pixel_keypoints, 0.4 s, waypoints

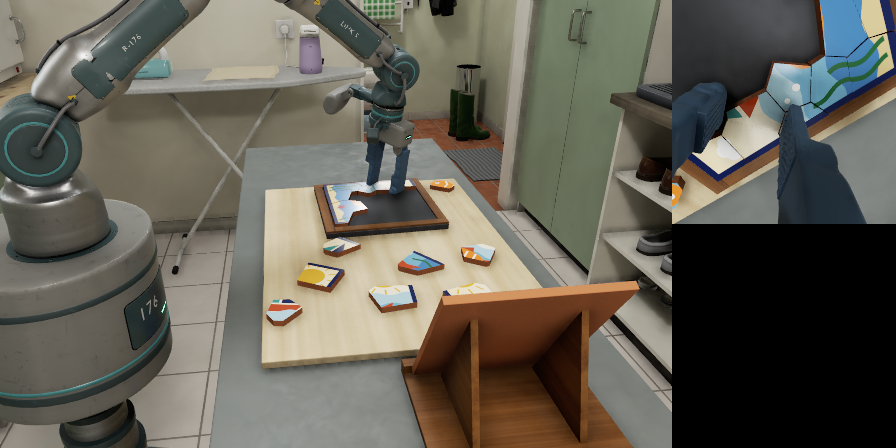R 85 -97 1216, -12 83 55, -75 -44 49, 48. Base. Camera 1355, -2 -90 -44

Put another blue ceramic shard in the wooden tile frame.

R552340487556427487528408486 B500500500
